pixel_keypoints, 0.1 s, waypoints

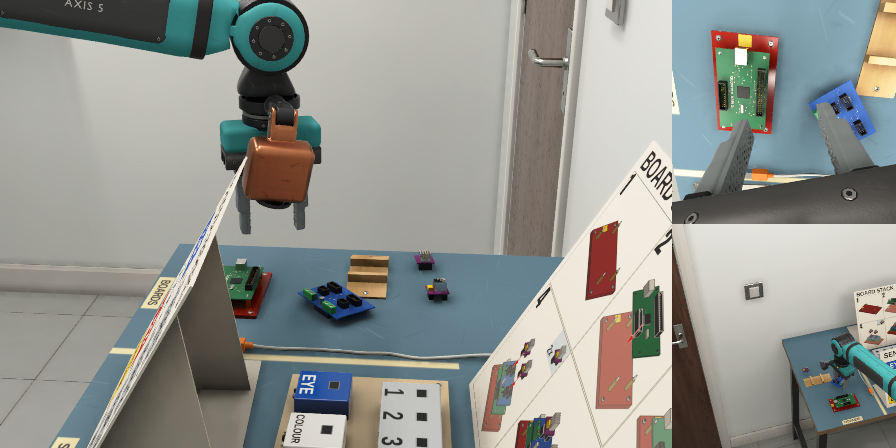R -76 -4 1101, 0 94 35, 97 -8 23, 54. Camera 491, 0 -93 -36

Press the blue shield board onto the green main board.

R468352491429507482507489501
